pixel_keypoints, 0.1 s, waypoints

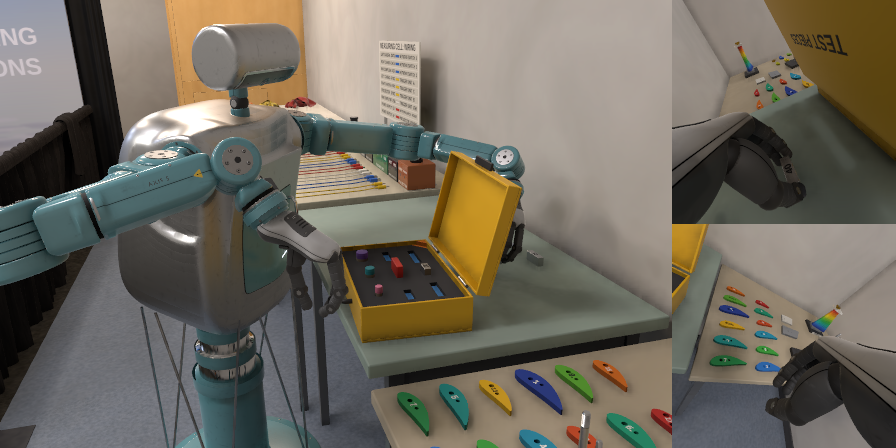R -27 111 802, 5 94 33, 91 9 -40, 16, tips 15 31 125, 22 62 126, 4 62 125. L 361 65 1278, -31 93 21, -26 -29 92, 35, tips 15 -21 124, 21 -71 125, 4 -71 125. Base. Camera 1347, -5 -94 -33

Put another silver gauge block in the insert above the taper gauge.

R475496500470613499490618501t499500500i500500500m500500500 L657441543634508537643517548t501484496i500512497m500506498 B500500500
